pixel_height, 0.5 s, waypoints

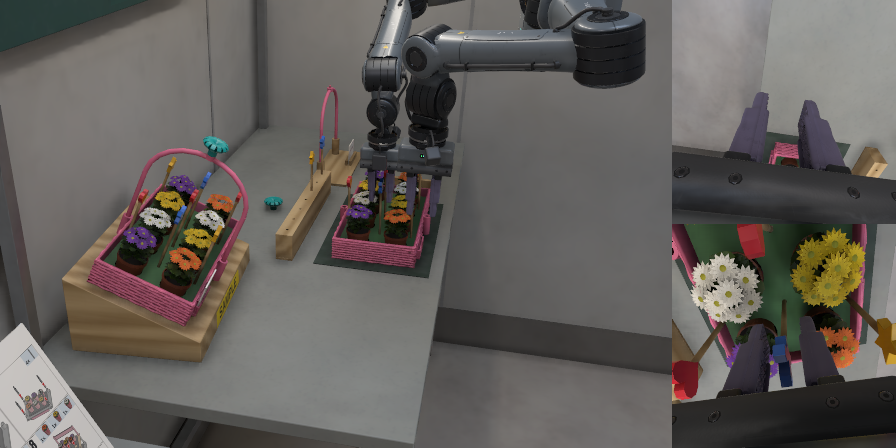R 125 697 1607, 2 100 -3, 98 -3 -21, 30. L 171 552 1223, 0 100 0, -98 0 21, 30. Base. Camera 834, 1 43 90, 100 -3 0

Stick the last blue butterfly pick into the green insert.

R373155222
